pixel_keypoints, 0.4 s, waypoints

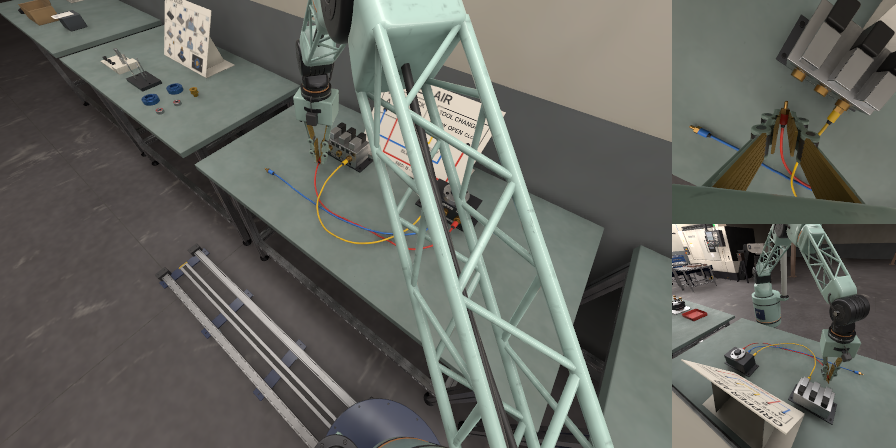R -59 -248 988, 0 57 82, 96 22 -15, 14. Base. Camera 731, 0 -58 -82

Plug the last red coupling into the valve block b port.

R490357501490397502493400500 B500500500
